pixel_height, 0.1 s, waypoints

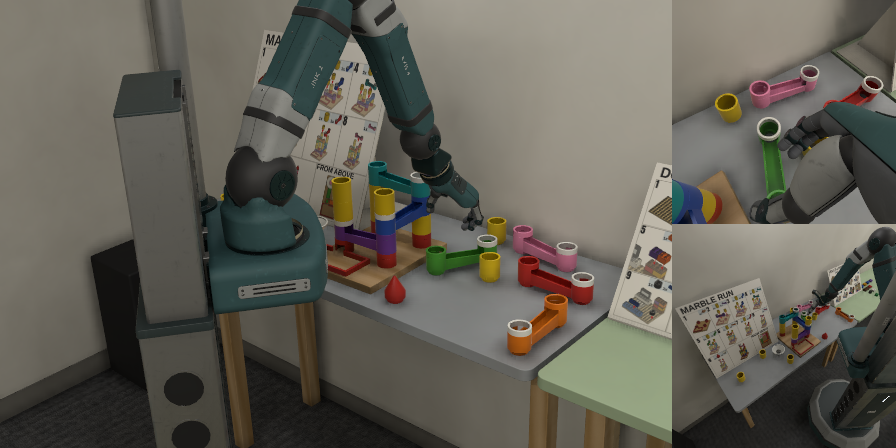R 190 728 1688, -22 81 55, 91 37 -18, 61, tips 15 9 124, 21 85 125, 4 86 125. Base. Camera 855, -2 40 92, 100 6 0

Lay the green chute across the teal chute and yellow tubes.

R471216109491466473491t500503500i500498500m500497500 B501500500
